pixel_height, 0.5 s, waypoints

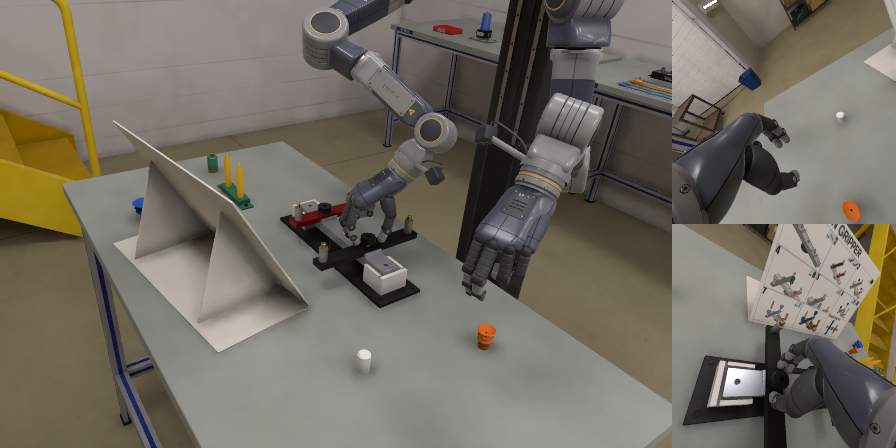R 89 553 920, 0 100 0, -99 0 -14, 36, tips 16 21 124, 24 72 125, 6 72 125, -10 41 62, -22 40 56. L 233 440 626, 0 100 0, 68 0 74, 44, tips 15 -17 124, 23 -76 126, 6 -76 125, -10 -40 66, -21 -39 59. Base. Camera 635, 2 50 87, 100 -5 0

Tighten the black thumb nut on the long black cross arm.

R367235081500371499501t500500500i500500500m500500500r500500503l501500503 L487279195500500500501t500499500i500500500m500499500r500500500l500500499 B500500500
